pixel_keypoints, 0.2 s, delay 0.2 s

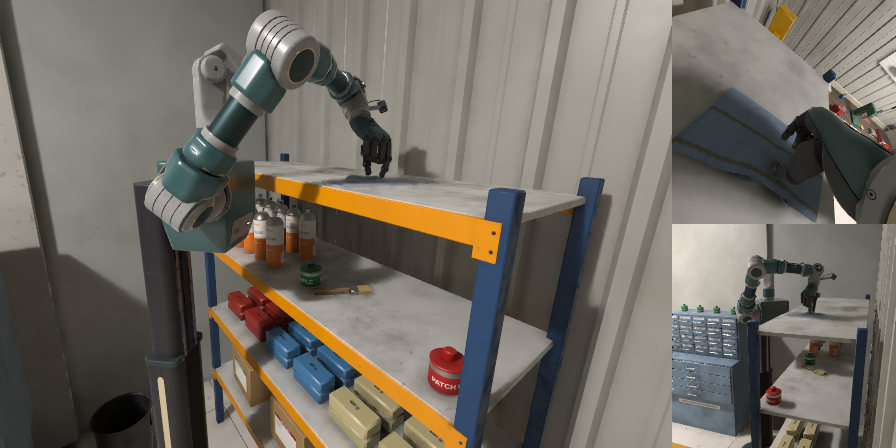R 100 -135 812, -3 97 25, 54 22 -81, 23, tips 15 21 124, 15 74 125, 6 44 74, -10 40 65, -21 39 59. Camera 1490, 3 -97 -24

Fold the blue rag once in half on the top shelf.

R541357505532428508544430501t500496500i500502500m500500501r500499501l500500500
